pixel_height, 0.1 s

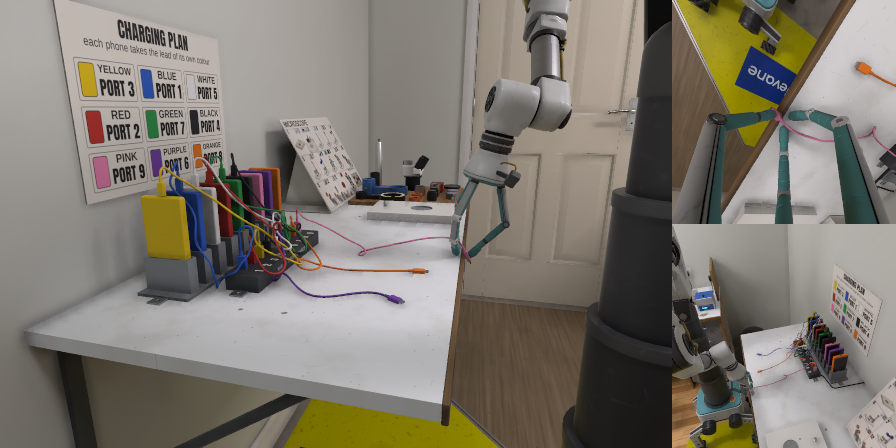R 248 274 844, -23 97 8, -93 -24 29, 20, tips 0 -20 198, 12 8 200, -13 8 200. Base. Camera 286, 0 25 97, 100 2 0

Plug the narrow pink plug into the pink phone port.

R460248012500500500496t500507500i500500500m501500500 B500500500
